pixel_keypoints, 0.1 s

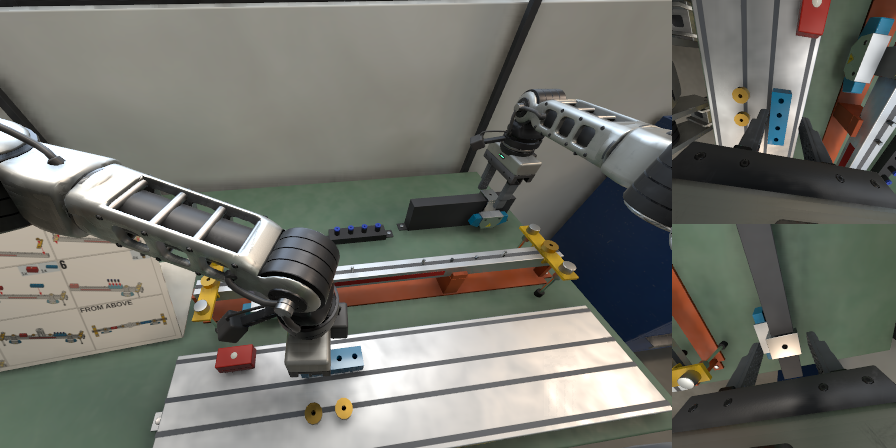R 381 -74 636, 0 70 72, -12 -71 69, 62. L -30 186 388, 1 69 72, -3 -72 69, 44. Base. Head -7 46. Camera 499, 0 -70 -72

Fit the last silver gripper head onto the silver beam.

R675392508660473507644442506 L425605455451634469438706455 B500500500
